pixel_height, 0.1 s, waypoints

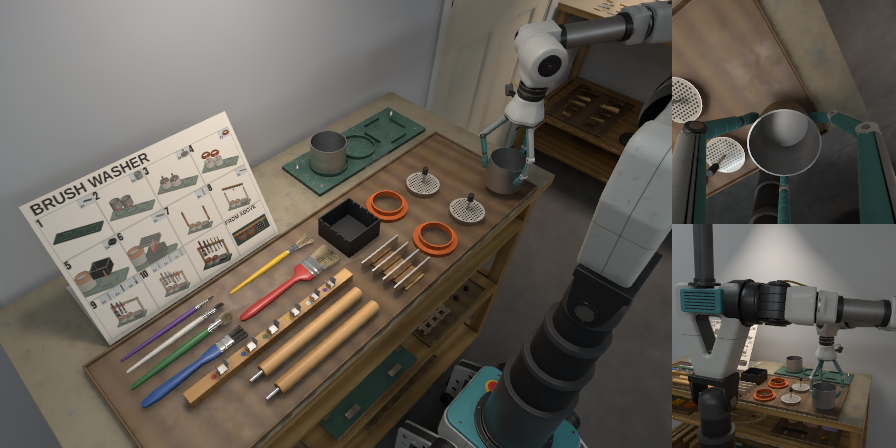R 435 780 959, 0 100 0, 96 0 -29, 87, tips 0 -49 199, 42 25 199, -45 27 199. Base. Camera 851, 1 72 70, 100 -2 0

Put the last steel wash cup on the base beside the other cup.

R505150120500500500485t500520498i475486495m526483495 B500500500
